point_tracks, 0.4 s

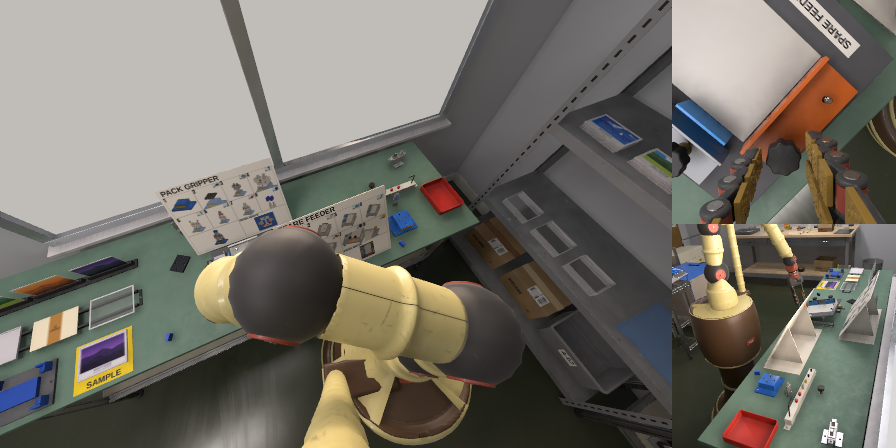R -296 273 820, -9 30 95, 92 38 -4, 38. Base. Camera 948, 0 -48 -88
0: (239.6, 302.2, 0.706)
1: (242.2, 298.4, 0.821)
2: (257.4, 305.0, 0.819)
base: (0.000, 0.000, 0.000)

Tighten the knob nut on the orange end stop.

0: (239.5, 302.3, 0.705)
1: (241.7, 305.7, 0.813)
2: (257.9, 297.9, 0.825)
